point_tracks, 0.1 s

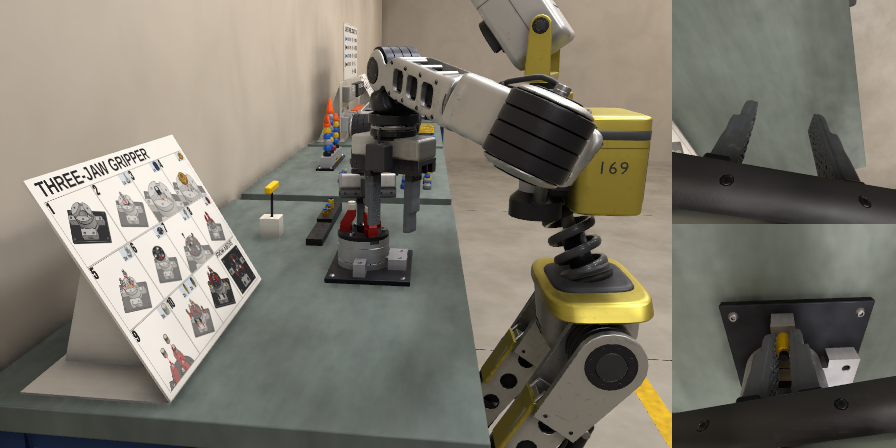R 63 19 1271, 1 99 11, 100 -2 6, 11. L 79 -5 897, 0 96 26, 79 16 -60, 50. Base. Camera 1257, 0 -97 -26
0: (366.0, 172.8, 1.257)
1: (358.6, 232.4, 1.270)
2: (374.1, 232.1, 1.272)
10: (392.2, 135.0, 0.865)
11: (411.5, 223.1, 0.876)
12: (370.4, 215.5, 0.917)
base: (0.000, 0.000, 0.000)

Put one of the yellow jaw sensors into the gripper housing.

0: (366.2, 175.5, 1.259)
1: (361.7, 234.9, 1.273)
2: (371.6, 234.7, 1.274)
10: (392.2, 135.1, 0.865)
11: (411.6, 223.2, 0.876)
12: (370.2, 215.5, 0.918)
